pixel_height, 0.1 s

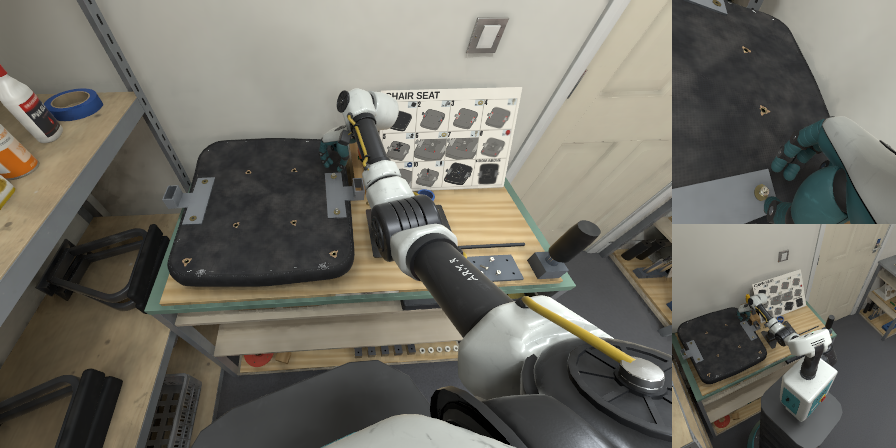R -3 532 646, -4 100 -2, -80 -2 60, 24, tips 15 27 124, 24 66 125, 6 66 125, -10 40 66, -21 39 60. Base. Head -20 50. Camera 677, 0 78 63, 100 -1 0

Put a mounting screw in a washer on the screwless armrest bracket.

R339163160500512500499t500500500i500501500m500501499r500500500l500500500 B500500500
